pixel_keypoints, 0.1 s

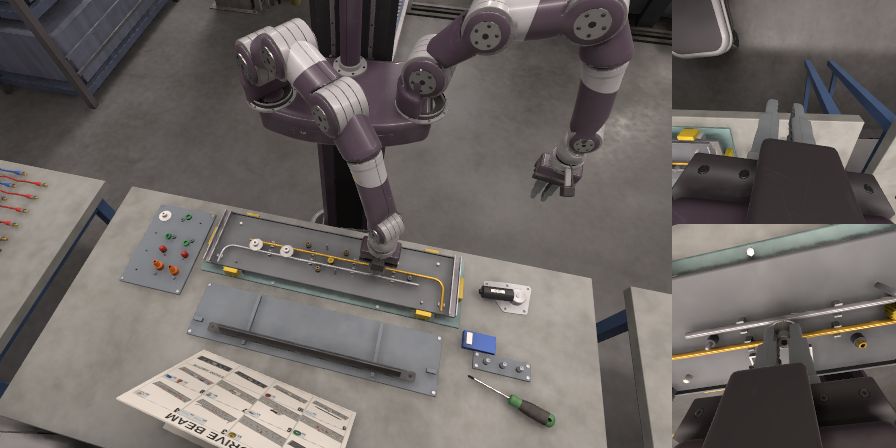R 110 116 1027, 1 50 87, -97 -20 12, 15. L 542 -81 1018, 2 50 87, 92 33 -21, 16. Base. Camera 1015, -2 -50 -87

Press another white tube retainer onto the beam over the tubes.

R543536507543566507536564506 L723410500706455501696451499 B500500500
